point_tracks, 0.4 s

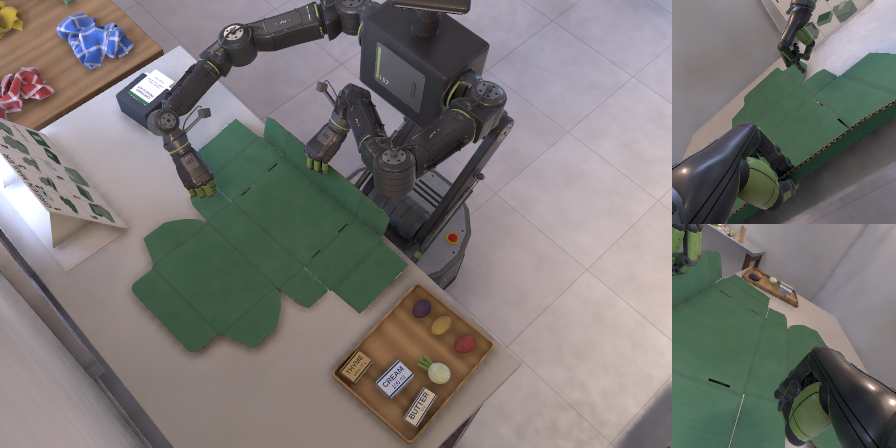R -327 -89 1949, 19 54 82, 53 65 -55, 0, tips 21 44 80, 18 48 125, 6 44 74, -10 40 66, -22 39 59. L -51 -159 1970, -6 54 84, 73 -55 40, 2, tips 16 -30 124, 21 -47 124, 5 -47 123, -12 -46 121, -27 -51 110. Base. Camera 2506, 1 -50 -87
0: (195.5, 161.6, 1.850)
1: (209.4, 187.0, 1.954)
2: (212.7, 191.7, 1.943)
3: (0.021, 0.044, 0.080)
4: (0.018, 0.048, 0.125)
5: (0.006, 0.044, 0.074)
6: (-0.010, 0.040, 0.066)
7: (-0.022, 0.039, 0.059)
10: (317.6, 134.7, 1.869)
11: (318.8, 161.3, 1.974)
12: (312.6, 165.6, 1.965)
13: (0.016, -0.030, 0.124)
14: (0.021, -0.047, 0.124)
15: (0.005, -0.047, 0.123)
16: (-0.012, -0.046, 0.121)
17: (-0.027, -0.051, 0.110)
base: (0.000, 0.000, 0.000)

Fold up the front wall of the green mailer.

0: (195.7, 161.7, 1.850)
1: (209.6, 187.1, 1.954)
2: (212.9, 191.8, 1.943)
4: (0.017, 0.048, 0.124)
5: (0.006, 0.043, 0.075)
10: (321.8, 134.3, 1.837)
11: (332.7, 154.5, 1.957)
12: (306.6, 172.8, 1.919)
13: (0.015, 0.006, 0.124)
14: (0.021, -0.093, 0.125)
15: (0.004, -0.088, 0.126)
16: (-0.012, -0.088, 0.123)
17: (-0.027, -0.089, 0.109)
